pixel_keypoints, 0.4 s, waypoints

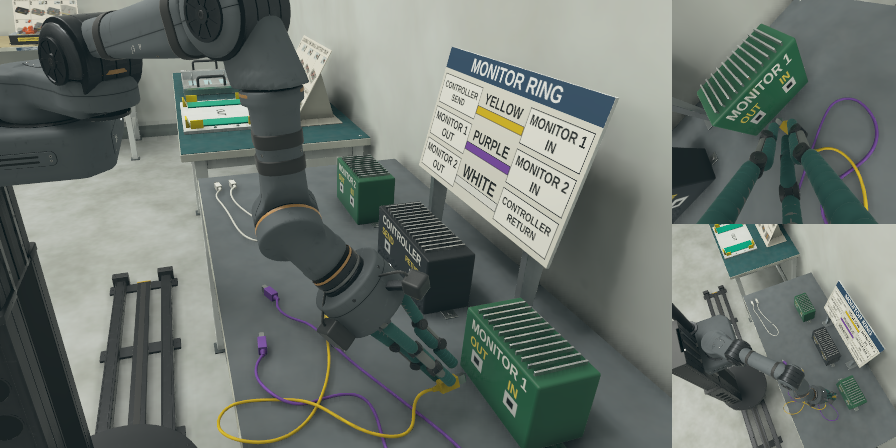R 143 196 715, 67 66 33, 12 34 -93, 17. Base. Camera 560, 0 -89 -45

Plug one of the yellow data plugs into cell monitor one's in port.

R558637499599704515602721541
